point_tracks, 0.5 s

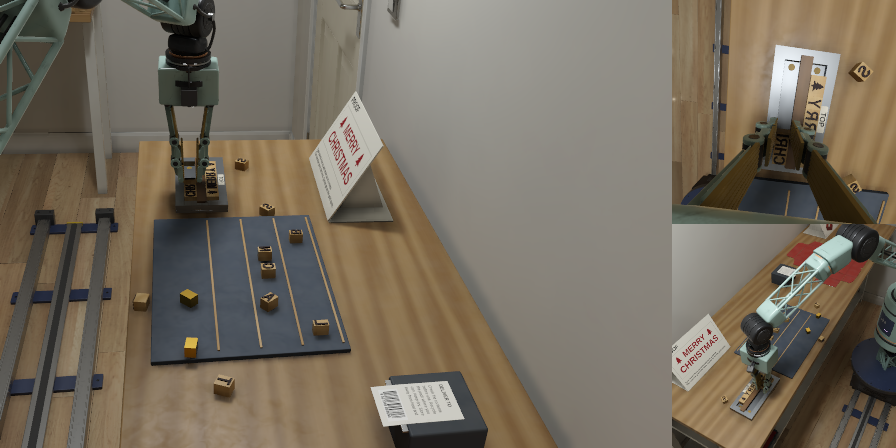R -315 -118 1664, -8 86 51, 98 -2 19, 24. Base. Camera 820, 7 -86 -51
0: (188.3, 116.8, 1.603)
1: (178.6, 168.5, 1.660)
2: (199.5, 168.4, 1.668)
base: (0.000, 0.000, 0.000)

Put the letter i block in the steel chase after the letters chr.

0: (187.7, 120.9, 1.606)
1: (180.6, 172.4, 1.664)
2: (196.9, 172.2, 1.670)
